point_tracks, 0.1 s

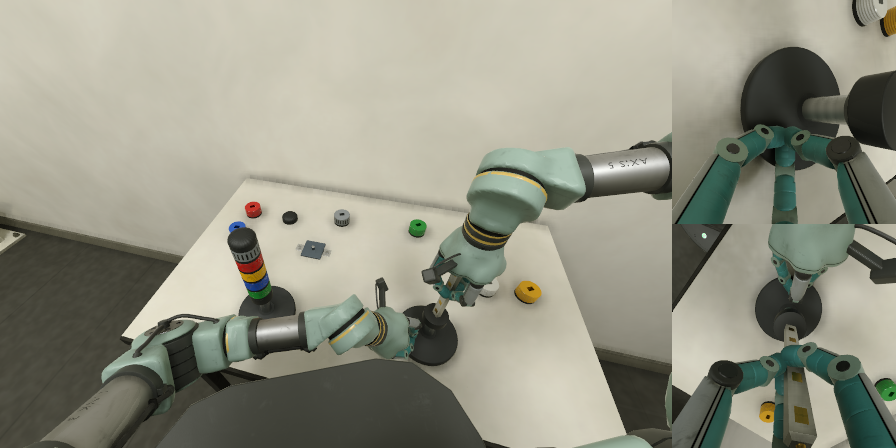R 209 122 510, 0 71 71, -1 -71 71, 0, tips 0 -4 144, 10 -1 145, -8 6 145. L 160 246 622, 61 37 71, 71 -66 -27, 0, tips 0 6 146, 5 -2 146, -5 -2 146. Base. Head -10 45. Camera 1389, 0 -70 -71
0: (474.6, 247.9, 0.425)
1: (453.3, 296.1, 0.503)
2: (449.9, 286.3, 0.517)
3: (0.000, -0.004, 0.144)
4: (0.010, -0.001, 0.145)
5: (-0.008, 0.006, 0.145)
10: (381.0, 329.8, 0.538)
11: (411.6, 332.9, 0.620)
12: (404.5, 337.9, 0.625)
13: (0.000, 0.006, 0.146)
14: (0.005, -0.002, 0.146)
15: (-0.005, -0.002, 0.146)
base: (0.000, 0.000, 0.000)
head: (-0.176, 0.787)

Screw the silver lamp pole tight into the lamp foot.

0: (473.2, 247.0, 0.426)
1: (451.6, 302.8, 0.493)
2: (449.2, 278.7, 0.528)
3: (0.000, 0.019, 0.127)
4: (-0.024, -0.011, 0.119)
5: (0.024, -0.013, 0.116)
10: (381.0, 330.8, 0.541)
11: (420.2, 327.6, 0.617)
12: (395.5, 345.1, 0.635)
13: (0.000, -0.025, 0.122)
14: (-0.033, 0.019, 0.106)
15: (0.032, 0.019, 0.107)
head: (-0.174, 0.787)
